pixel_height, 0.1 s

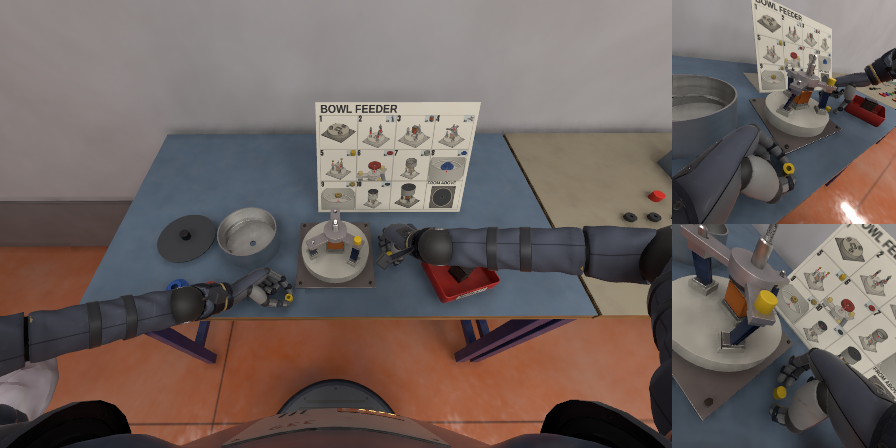R 143 663 367, 0 100 -1, -35 1 94, 30, tips 15 24 124, 23 70 125, 6 69 125, -10 40 66, -22 39 60. L -119 666 252, 74 65 -20, -26 0 -97, 5, tips 15 -32 124, 16 -60 125, 7 -44 66, -9 -41 59, -21 -40 53. Base. Head 0 55. Camera 679, 0 82 57, 100 0 0

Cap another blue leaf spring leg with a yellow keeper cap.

R389253017500500500491t500505500i500496500m500495500r500500499l500500500 L286296014500500500495t501496499i500505499m500499499r499499499l500500499 B500500500
